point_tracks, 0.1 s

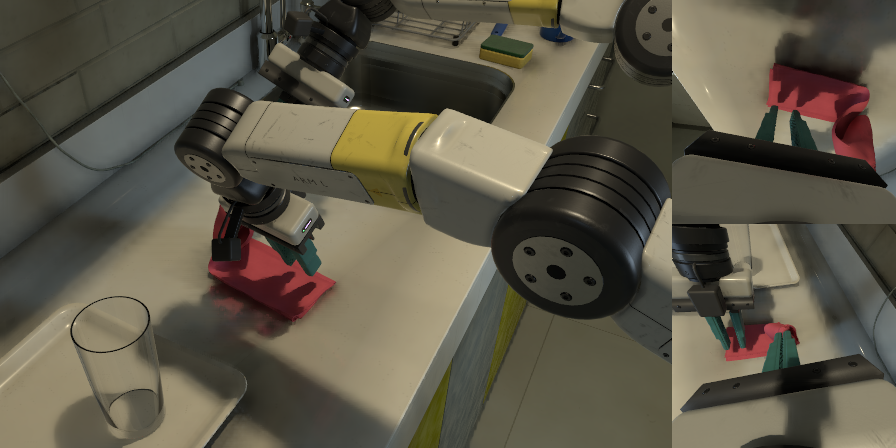R -101 -81 921, -54 83 15, -79 -56 24, 2. L -45 45 910, 25 49 83, -81 -37 46, 23. Camera 654, 0 -78 -63
0: (306.5, 81.9, 0.903)
1: (263.7, 165.6, 0.918)
2: (250.8, 156.5, 0.923)
10: (269.5, 210.6, 0.811)
11: (287.0, 251.5, 0.920)
12: (313.2, 264.6, 0.901)

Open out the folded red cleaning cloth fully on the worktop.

0: (306.5, 81.9, 0.903)
1: (263.1, 165.1, 0.918)
2: (251.3, 156.9, 0.923)
10: (278.9, 215.6, 0.834)
11: (295.3, 255.1, 0.944)
12: (320.9, 268.1, 0.923)
